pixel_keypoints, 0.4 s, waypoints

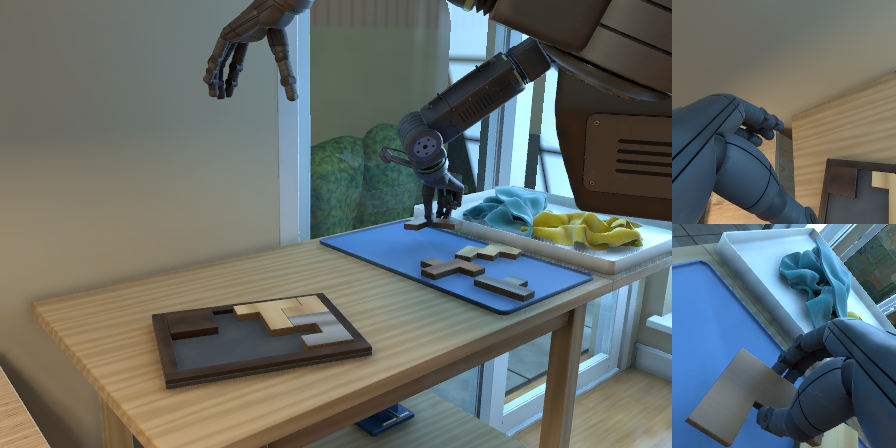R 198 -9 1262, -1 96 27, 64 -20 74, 26, tips 13 20 104, 20 59 105, 6 58 105, -8 34 53, -17 33 47. L -98 -166 799, -1 96 27, 88 13 -45, 81, tips 13 10 103, 18 -89 104, 3 -90 105, -11 -90 102, -24 -88 86. Base. Camera 1204, 1 -96 -27

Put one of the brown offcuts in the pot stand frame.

R576406393574509397573501396t501517495i499492498m499490497r500500497l500500497 L419151500 B500500500
